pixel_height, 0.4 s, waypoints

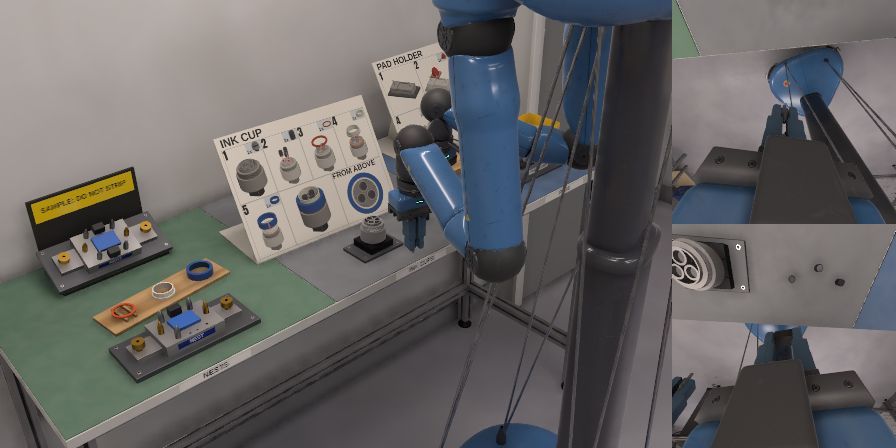R 189 850 1589, 0 100 0, 60 0 80, 25. L 121 851 1395, 0 100 0, 92 0 40, 10. Base. Camera 968, -2 50 87, 100 5 0

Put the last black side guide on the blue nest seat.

R436196117500500500475 L413241117500500500490 B461546534
